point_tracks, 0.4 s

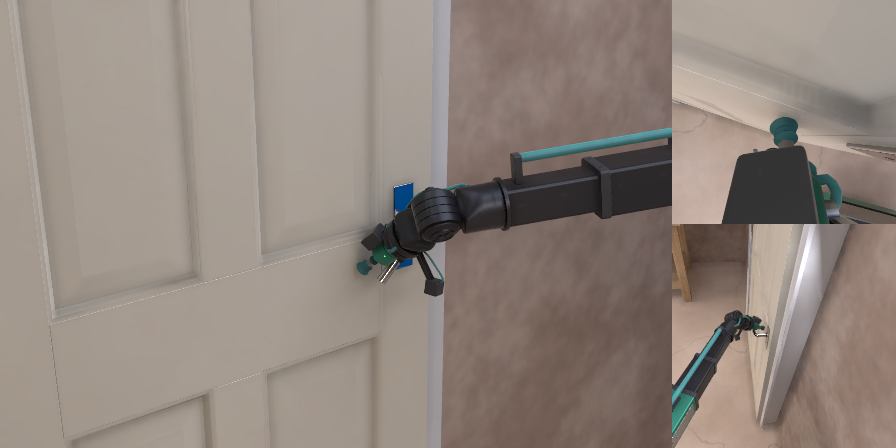R 42 75 1652, -57 46 68, 42 -55 72, 40. Camera 1586, -2 -94 -34
0: (405.6, 235.7, 1.571)
1: (353.1, 278.9, 1.631)
2: (367.7, 257.8, 1.674)

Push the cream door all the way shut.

0: (398.4, 231.4, 1.593)
1: (345.7, 274.2, 1.650)
2: (359.3, 253.2, 1.694)
